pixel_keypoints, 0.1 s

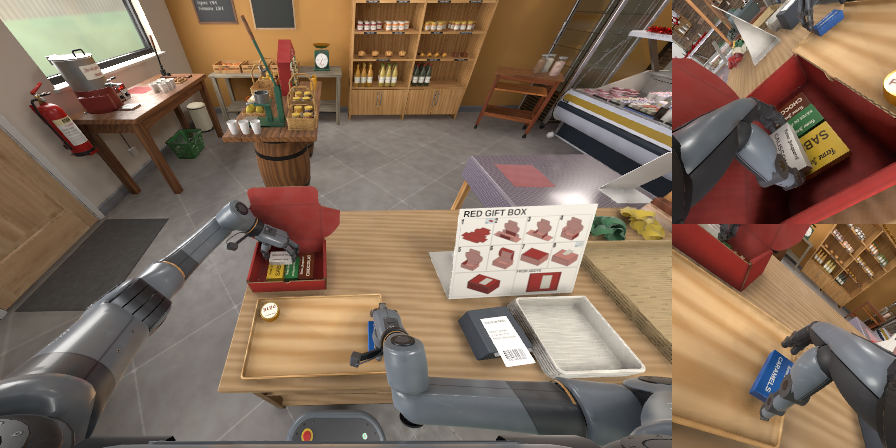R 115 302 618, 0 69 73, 7 -73 68, 93, tips 17 -8 123, 29 102 125, 6 101 125, -13 40 67. L -196 116 797, 1 69 72, -100 3 -2, 75, tips 18 -1 123, 28 -93 125, 6 -93 124, -14 -43 56. Base. Head 0 46. Camera 1521, 0 -70 -72

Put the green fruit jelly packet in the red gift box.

R547637501542693505539633496t500501500i500499500m500500500r500500500 L437514501429548501459546501t499501500i500498500m500498500r500500500 B500500500
